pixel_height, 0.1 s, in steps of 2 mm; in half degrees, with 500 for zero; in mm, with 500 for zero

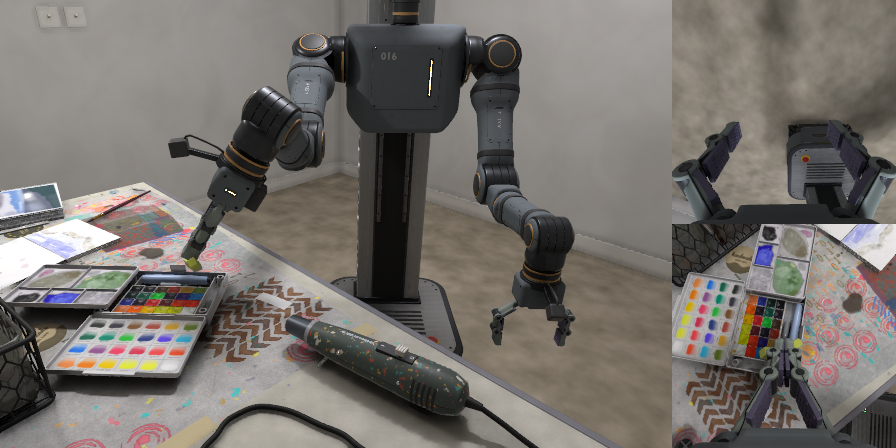R -212 327 637, -55 83 -7, -12 1 99, 0. L 366 589 750, 0 100 0, -100 0 3, 106. Camera 1140, 0 41 91, 100 0 0

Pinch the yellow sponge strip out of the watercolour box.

R175235408500478501500 L526342275500500500500
